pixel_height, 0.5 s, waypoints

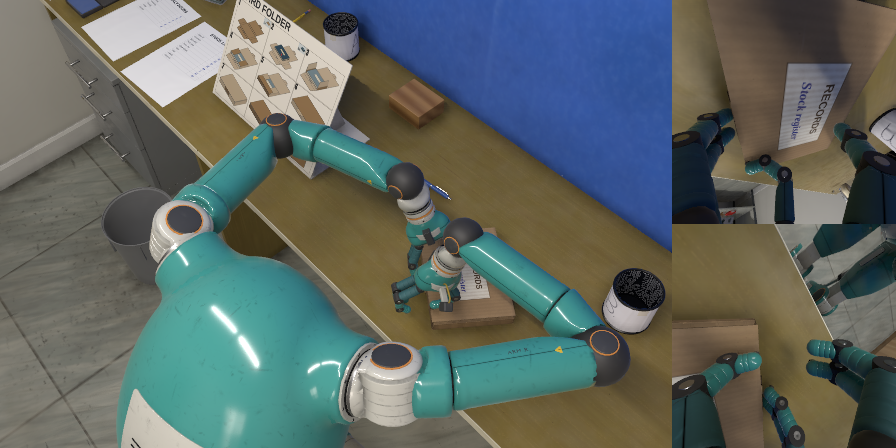R 83 1259 723, -32 95 -4, -94 -32 -13, 44, tips 0 -31 130, 12 30 131, -12 30 131. L 149 1250 809, 37 89 -28, 93 -36 10, 111, tips 0 65 146, 12 -62 147, -12 -64 146. Base. Camera 1302, -5 80 60, 100 7 0

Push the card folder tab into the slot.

R417308038499500503502t500498501i500500500m500500500 L448268049500503500498t500501500i500505501m500500501 B500500500
